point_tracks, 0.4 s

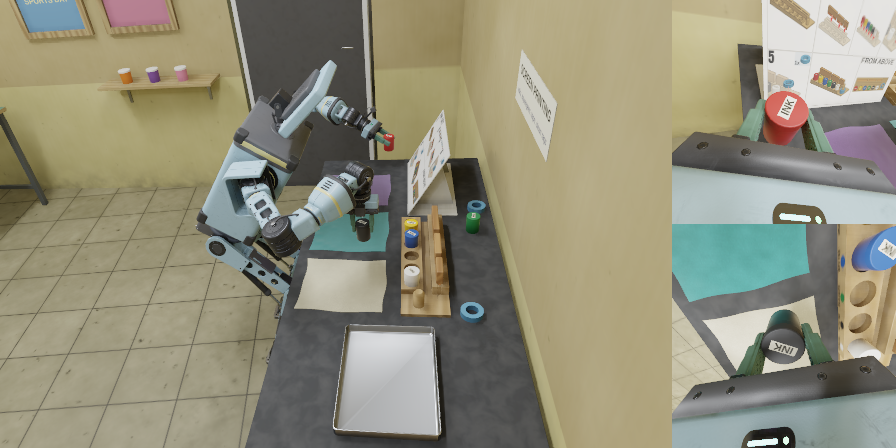R 90 14 1634, 9 81 58, 99 0 -16, 48. L 243 -377 2198, 83 54 -12, -45 55 -71, 48. Base. Camera 1112, -9 -81 -58
0: (359.7, 197.1, 1.564)
1: (351.8, 227.0, 1.639)
2: (372.0, 227.1, 1.628)
10: (366.4, 125.9, 2.212)
11: (385.9, 142.8, 2.174)
12: (391.5, 136.4, 2.221)
base: (0.000, 0.000, 0.000)

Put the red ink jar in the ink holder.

0: (359.7, 196.9, 1.564)
1: (353.2, 226.8, 1.638)
2: (370.5, 226.9, 1.629)
10: (366.4, 125.8, 2.212)
11: (386.3, 142.2, 2.177)
12: (391.1, 136.8, 2.218)
base: (0.020, -0.048, 0.007)
